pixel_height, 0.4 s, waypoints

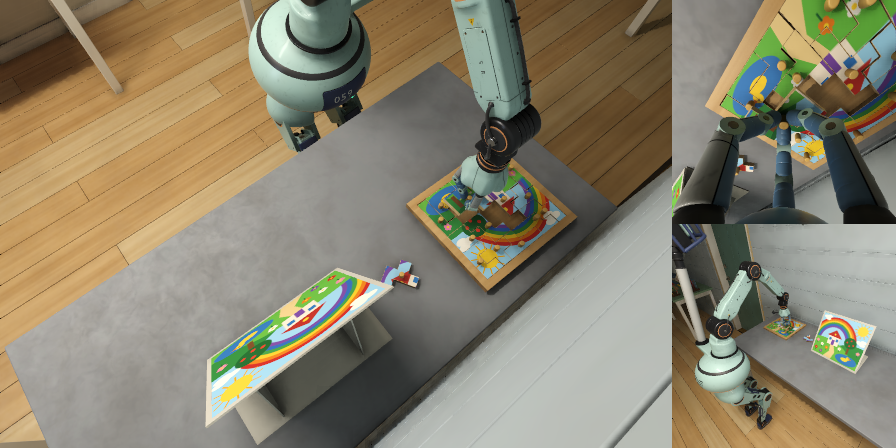R 286 850 458, -1 100 0, 74 1 -68, 8, tips 0 -12 146, 11 6 147, -10 5 146. Base. Camera 932, -2 91 42, 100 2 0

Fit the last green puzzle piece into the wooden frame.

R475203052500500500492t500505498i494496497m507496496 B500499500
